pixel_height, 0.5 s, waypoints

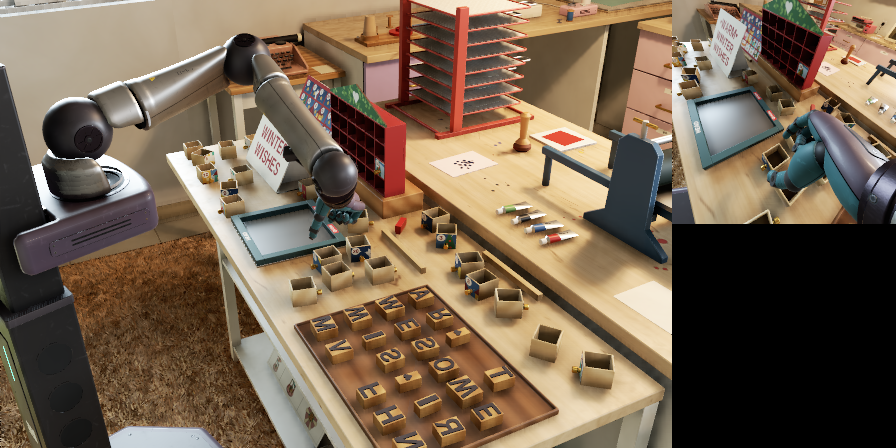R -45 672 1205, -36 91 21, 50 0 86, 37, tips 15 11 125, 15 83 126, 6 44 74, -10 40 66, -21 39 60. Base. Camera 788, -1 49 87, 100 3 0

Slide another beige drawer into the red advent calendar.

R311252099498425494501t500500500i500500500m500500500r500500499l500500500
